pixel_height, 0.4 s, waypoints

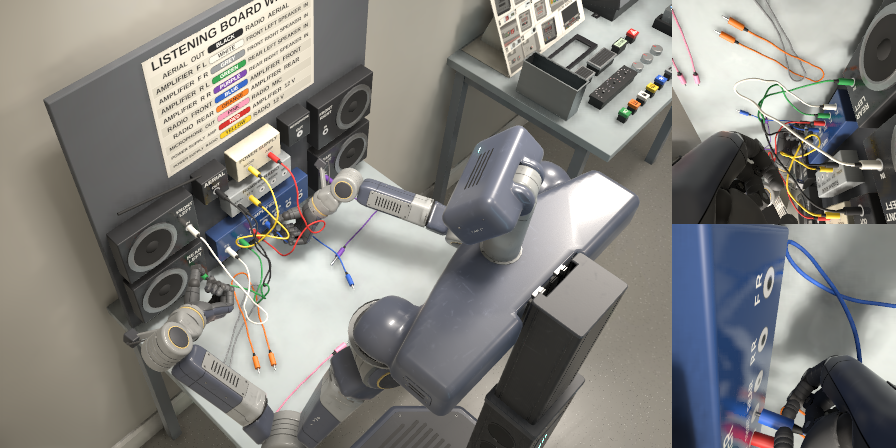R -136 1467 1128, -95 14 -27, 12 99 11, 0, tips 17 38 105, 18 59 108, 7 44 63, -10 41 57, -22 41 51. L -230 1241 852, 4 -13 99, -39 -91 -10, 12, tips 18 -28 106, 18 -67 108, 7 -44 74, -10 -40 66, -21 -39 59. Base. Camera 1571, 2 79 62, 100 -2 0

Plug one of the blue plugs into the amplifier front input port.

R267226108501501500501t503515491i504483490m500501499r500502499l500501499 L207269329500500500499t500500500i500500499m500500500r500500500l500500500 B500500500
